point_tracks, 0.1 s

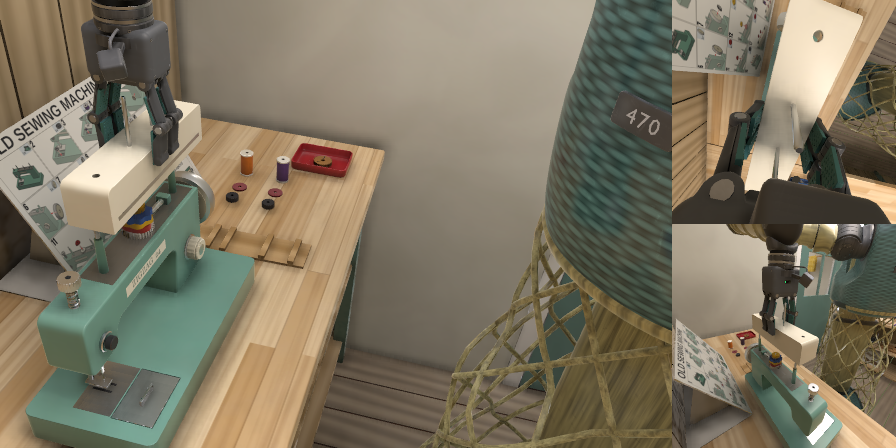R -247 -105 739, -8 81 58, 97 19 -13, 58. Base. Camera 694, 9 -81 -58
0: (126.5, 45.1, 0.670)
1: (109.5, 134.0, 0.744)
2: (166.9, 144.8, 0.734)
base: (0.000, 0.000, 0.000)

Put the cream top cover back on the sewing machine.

0: (117.5, 42.7, 0.672)
1: (104.9, 132.2, 0.746)
2: (154.5, 141.6, 0.737)
